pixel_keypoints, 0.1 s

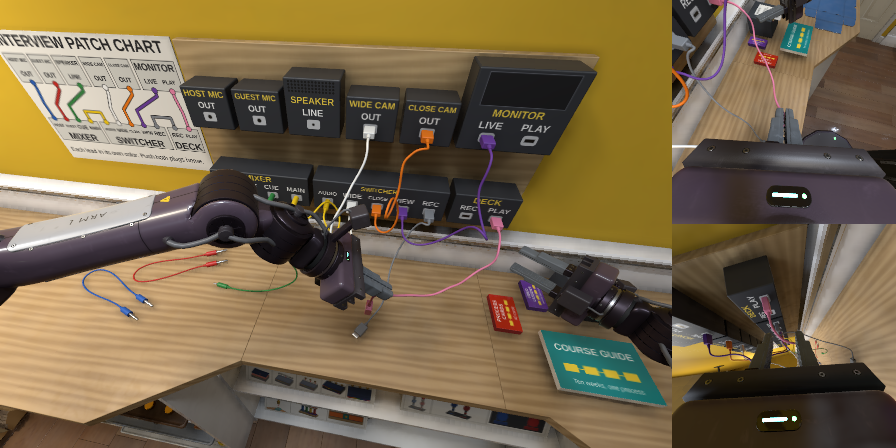R 357 71 555, -65 -46 61, -6 83 56, 32. L 80 111 485, 74 48 47, 1 69 -72, 2. Base. Head -2 44. Camera 657, 0 -72 -70

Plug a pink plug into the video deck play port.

R763626478690552487679588483 L493557507546608512544595504
